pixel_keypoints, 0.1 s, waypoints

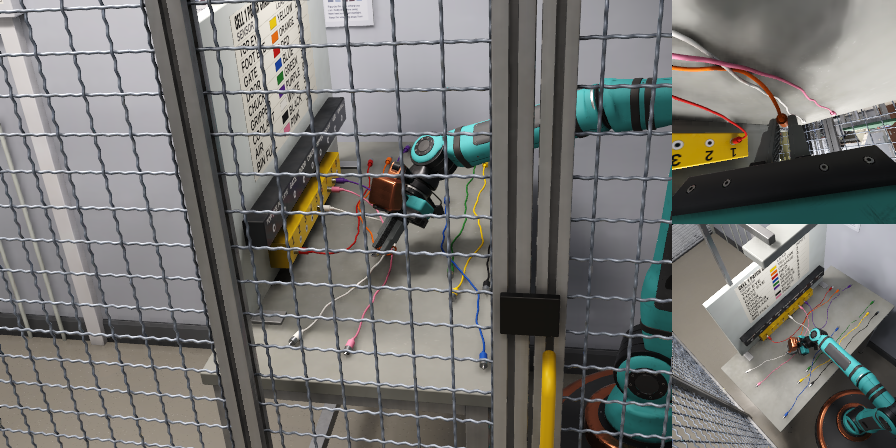R 98 46 1687, -51 85 -12, 68 32 -66, 13. Camera 901, -9 -88 -47

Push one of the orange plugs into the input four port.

R587453511551516518557522522
